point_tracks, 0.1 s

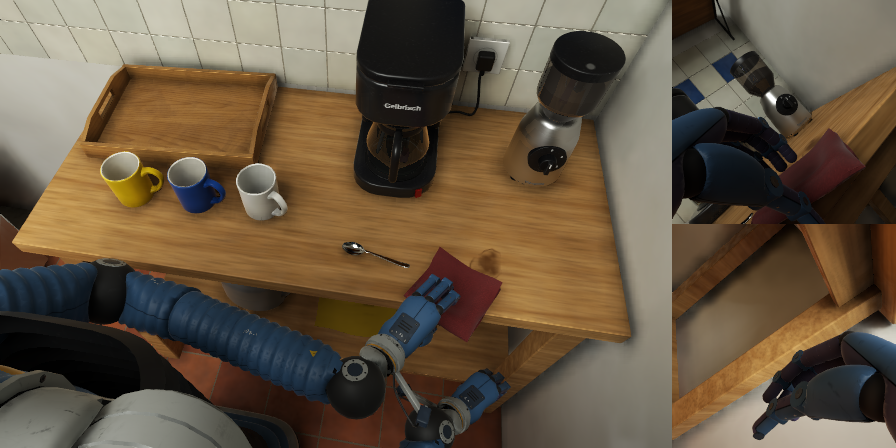R 314 367 1010, 41 37 83, 70 -72 -2, 15, tips 15 27 144, 23 56 142, 6 56 142, -11 57 138. L 183 167 838, 46 4 88, -45 87 19, 59, tips 15 -5 143, 23 -79 142, 6 -79 142, -11 -80 138. Camera 1667, -2 -55 -84
0: (470.3, 388.1, 0.910)
1: (474.2, 398.2, 1.011)
2: (485.5, 386.8, 1.010)
3: (0.015, 0.027, 0.144)
4: (0.023, 0.056, 0.142)
5: (0.006, 0.056, 0.142)
6: (-0.011, 0.057, 0.138)
10: (416.2, 325.8, 0.732)
11: (426.1, 333.8, 0.846)
12: (447.8, 297.3, 0.831)
13: (0.015, -0.005, 0.143)
14: (0.023, -0.079, 0.142)
15: (0.006, -0.079, 0.142)
16: (-0.011, -0.080, 0.138)

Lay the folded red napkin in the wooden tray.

0: (470.4, 388.1, 0.910)
1: (474.2, 398.2, 1.011)
2: (485.5, 386.8, 1.010)
3: (0.015, 0.026, 0.144)
4: (0.023, 0.057, 0.142)
10: (416.3, 332.1, 0.754)
11: (426.9, 332.9, 0.871)
12: (447.8, 298.3, 0.849)
13: (0.015, -0.004, 0.143)
